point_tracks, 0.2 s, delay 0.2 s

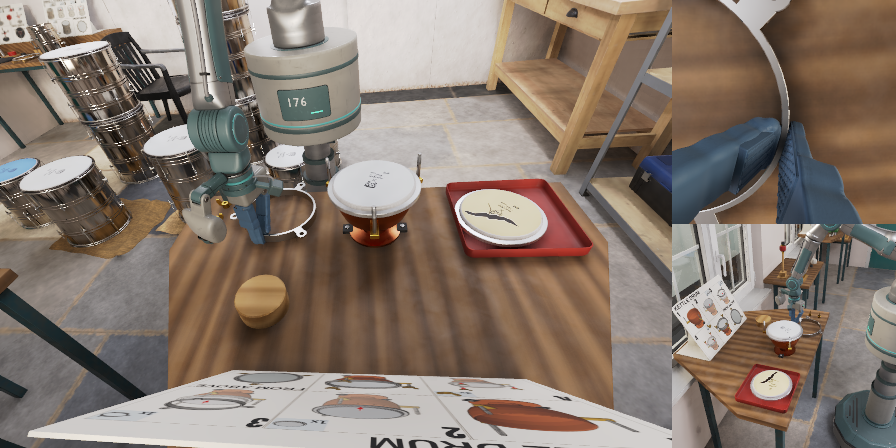R -169 27 692, 10 74 66, -41 64 -65, 5. Base. Camera 476, -10 -74 -66
0: (241.5, 190.9, 0.613)
1: (261.1, 231.5, 0.701)
2: (254.5, 239.2, 0.684)
base: (0.000, 0.000, 0.000)

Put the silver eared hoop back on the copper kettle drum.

0: (239.6, 185.6, 0.605)
1: (259.1, 228.0, 0.691)
2: (253.8, 234.1, 0.678)
